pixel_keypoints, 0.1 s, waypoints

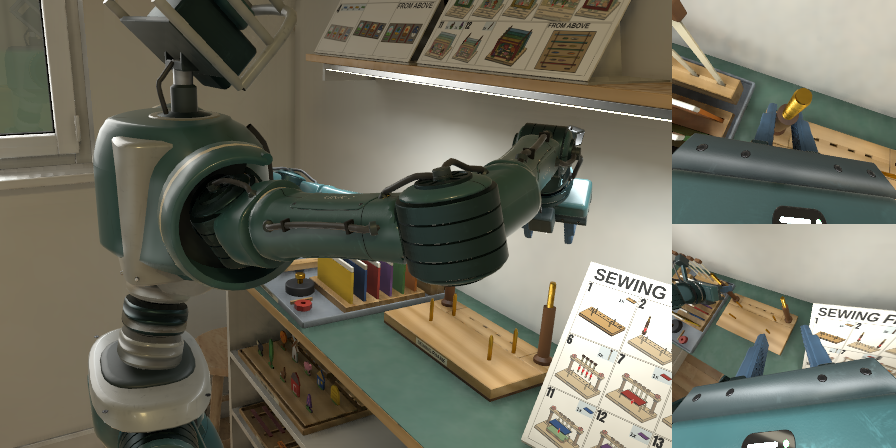R 319 11 953, 30 49 81, 89 15 -42, 47. L 256 102 1392, 55 58 60, 58 26 -78, 21. Base. Camera 615, 2 -95 -30

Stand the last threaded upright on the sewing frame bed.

R707446501688505500733515500 L590523500626577493605563507 B500500500
